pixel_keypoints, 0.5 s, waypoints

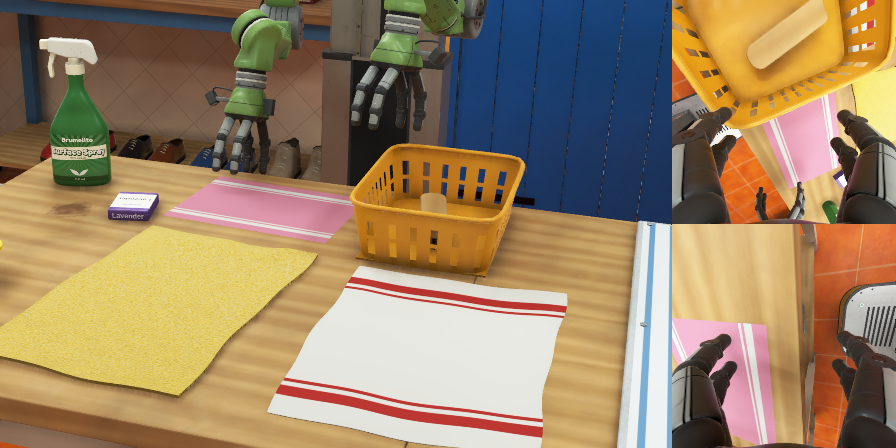R -183 -111 2027, -13 99 9, 33 -4 94, 118, tips 18 -67 147, 18 67 147, -18 67 147, -18 -67 147. L 89 -177 1816, -14 98 17, -60 5 -80, 118, tips 18 67 147, 18 -66 147, -18 -66 147, -18 66 147. Camera 685, 3 -93 -38

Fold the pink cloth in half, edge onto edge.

R412320500390412501418413499t500500500m500500500 L530332574511429566532428570t500500500i500500500m500500500r500500500
